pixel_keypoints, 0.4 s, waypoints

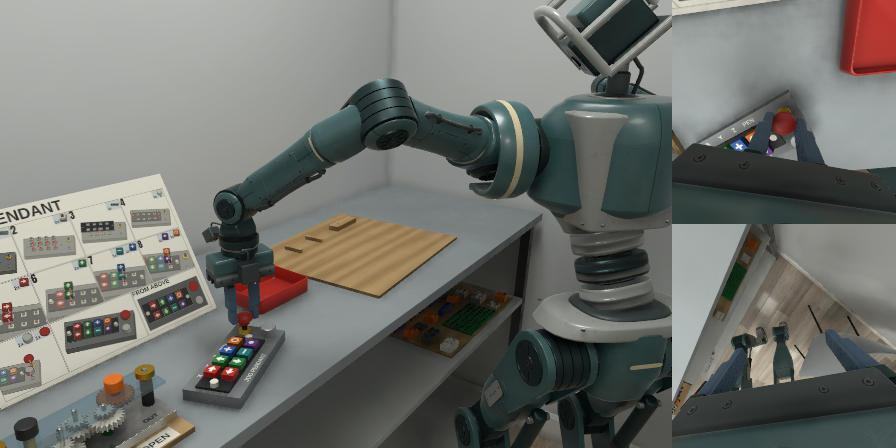R 661 -136 1455, 0 95 33, 98 -6 17, 110. L -168 163 1030, 0 95 33, 84 -18 51, 30. Base. Camera 549, 0 -95 -33

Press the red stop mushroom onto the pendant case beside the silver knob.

L403547503413635495402639510 B500500500
